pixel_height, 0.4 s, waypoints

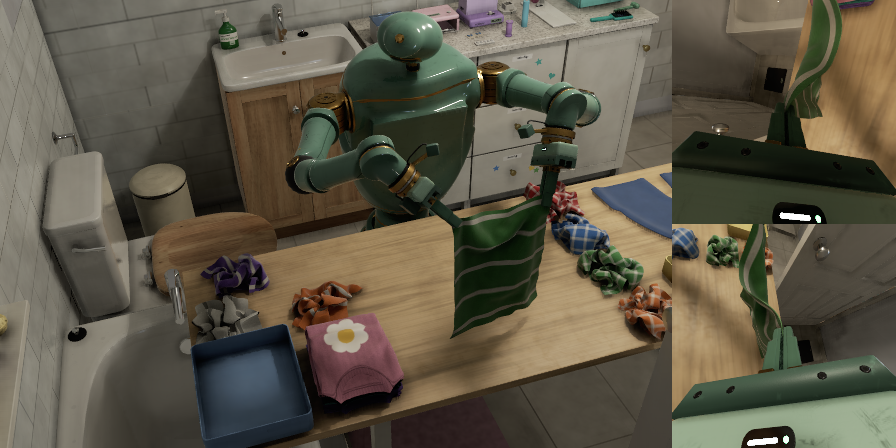R 181 897 1134, 73 64 -23, 22 -54 -81, 2. L 382 901 1191, -23 78 -58, -22 54 81, 2. Base. Camera 1243, -4 62 79, 100 7 0

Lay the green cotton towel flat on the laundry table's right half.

R433236226506507512498 L519216228509497498498 B500500500
